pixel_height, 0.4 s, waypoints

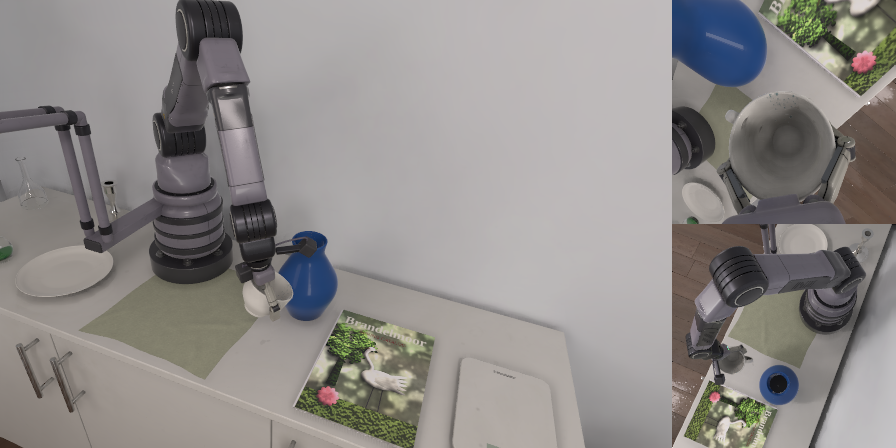R -88 508 581, 4 97 26, 55 19 -81, 81. Camera 664, 4 51 86, 100 -8 0

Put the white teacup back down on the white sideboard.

R251338084508518451491
